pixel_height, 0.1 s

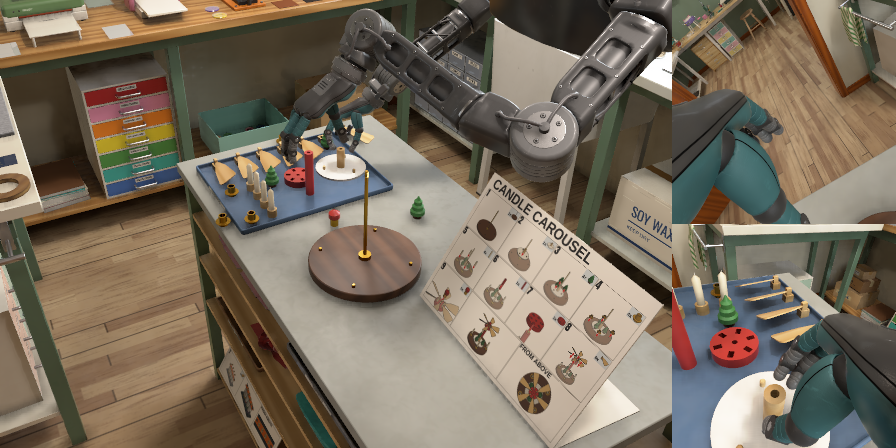R 11 889 1596, -14 89 -43, -96 0 29, 36, tips 15 21 124, 24 72 125, 6 72 125, -10 40 66. L -42 615 1111, 0 100 0, 88 0 47, 96, tips 15 12 123, 21 -106 124, 4 -106 125, -13 -107 122. Base. Camera 956, 0 58 81, 100 1 0

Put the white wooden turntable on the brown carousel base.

R341150056500499499493t500502500i500498500m500499500r500500499 L315143341 B500500500
